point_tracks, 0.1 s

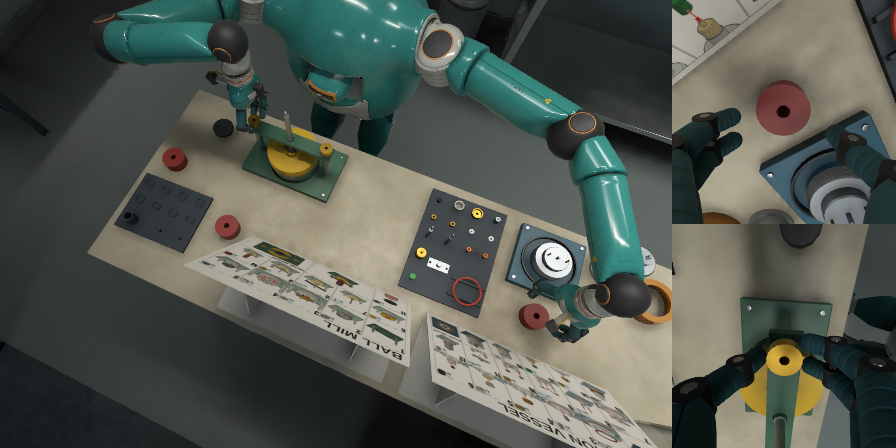R -197 -249 911, 0 35 94, 29 -89 34, 29, tips 0 -24 145, 12 23 146, -12 23 147. L 465 194 836, 0 34 94, -51 -81 29, 73, tips 0 45 145, 12 -45 146, -12 -45 146. Base. Camera 917, 0 -34 -94
0: (241.7, 84.5, 0.798)
1: (249.2, 127.6, 0.902)
2: (256.7, 111.1, 0.919)
3: (0.000, -0.024, 0.145)
4: (0.012, 0.023, 0.146)
5: (-0.012, 0.023, 0.147)
10: (579.1, 303.8, 0.723)
11: (532.1, 293.0, 0.849)
12: (560.5, 330.1, 0.822)
13: (0.000, 0.045, 0.145)
14: (0.012, -0.045, 0.146)
15: (-0.012, -0.045, 0.146)
base: (0.000, 0.000, 0.000)

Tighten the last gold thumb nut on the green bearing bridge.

0: (241.4, 84.5, 0.798)
1: (252.0, 127.9, 0.902)
2: (254.1, 110.8, 0.919)
4: (0.012, 0.022, 0.146)
10: (579.1, 303.8, 0.723)
11: (532.0, 292.9, 0.849)
12: (560.6, 330.2, 0.822)
